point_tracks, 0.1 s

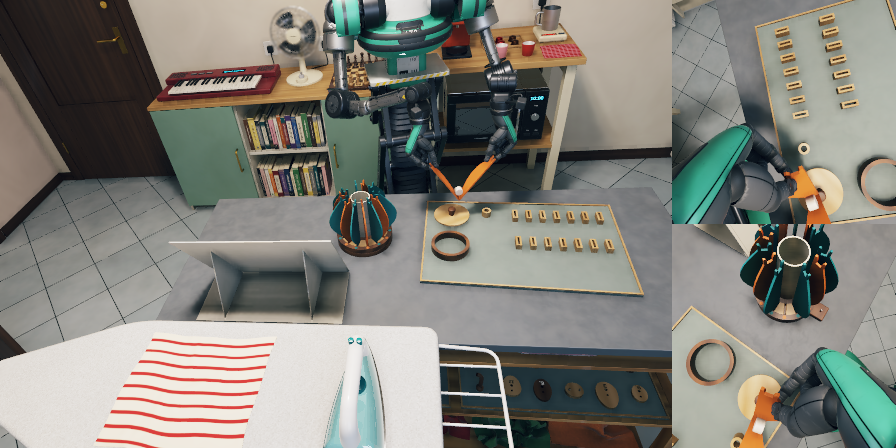R 294 -177 1388, 68 70 20, -69 54 48, 0, tips 16 40 124, 16 55 125, 7 45 63, -10 43 56, -22 41 51. L 460 -195 1371, -50 80 34, -84 -36 -40, 0, tips 16 -40 124, 17 -54 125, 6 -45 62, -10 -43 56, -22 -42 51. Base. Camera 1764, -13 -76 -63
0: (405.9, 135.4, 1.365)
1: (434.3, 162.7, 1.384)
2: (429.1, 166.7, 1.393)
3: (0.016, 0.040, 0.124)
4: (0.016, 0.055, 0.125)
5: (0.007, 0.045, 0.063)
6: (-0.010, 0.043, 0.056)
7: (-0.022, 0.041, 0.051)
10: (514.0, 123.2, 1.330)
11: (486.3, 156.7, 1.367)
12: (491.0, 159.5, 1.375)
13: (0.016, -0.040, 0.124)
14: (0.017, -0.054, 0.125)
15: (0.006, -0.045, 0.062)
16: (-0.010, -0.043, 0.056)
17: (-0.022, -0.042, 0.051)
base: (0.000, 0.000, 0.000)

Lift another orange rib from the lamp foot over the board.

0: (412.6, 139.1, 1.349)
1: (441.1, 167.0, 1.367)
2: (435.8, 170.9, 1.377)
3: (0.018, 0.050, 0.121)
4: (0.017, 0.047, 0.121)
6: (-0.010, 0.044, 0.055)
7: (-0.021, 0.041, 0.051)
10: (522.8, 127.4, 1.311)
11: (494.5, 161.2, 1.348)
12: (499.3, 164.0, 1.356)
13: (0.018, -0.051, 0.120)
14: (0.017, -0.044, 0.122)
16: (-0.011, -0.043, 0.056)
